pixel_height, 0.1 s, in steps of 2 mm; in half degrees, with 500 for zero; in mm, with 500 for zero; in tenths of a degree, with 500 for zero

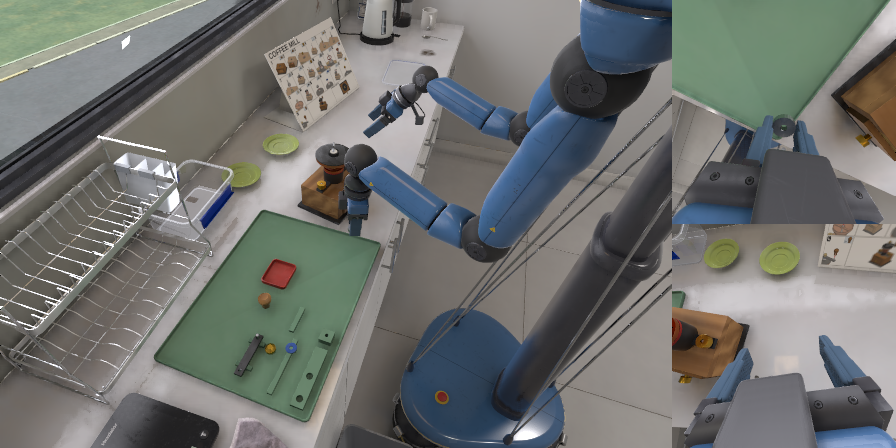R 120 735 1171, -64 75 13, 20 0 98, 94. L 56 798 774, -2 100 4, -3 -4 100, 31. Base. Camera 1737, 1 71 70, 100 -1 0

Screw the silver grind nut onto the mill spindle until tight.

R370123501 L351219476502483501469
